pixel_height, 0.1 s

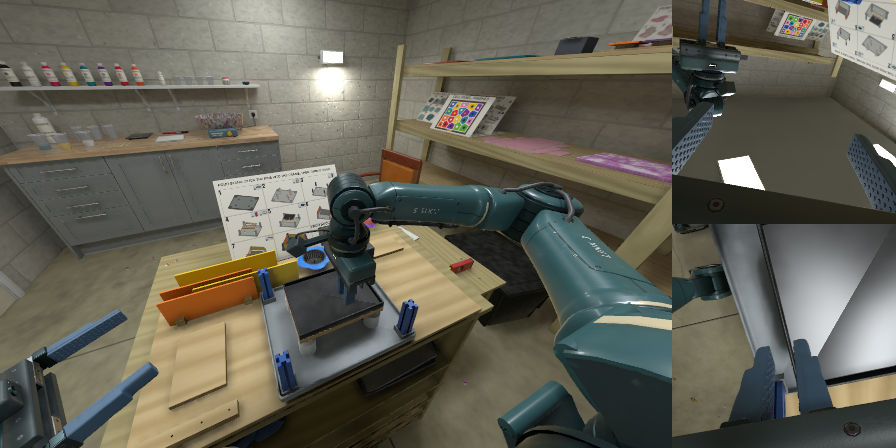R 20 353 297, 0 100 2, -40 -2 91, 17. L -275 293 161, 61 -7 79, -79 0 61, 110. Base. Head -23 33. Camera 535, 0 54 84, 100 0 0

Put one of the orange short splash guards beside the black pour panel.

R345292182 L126344242 B500497498
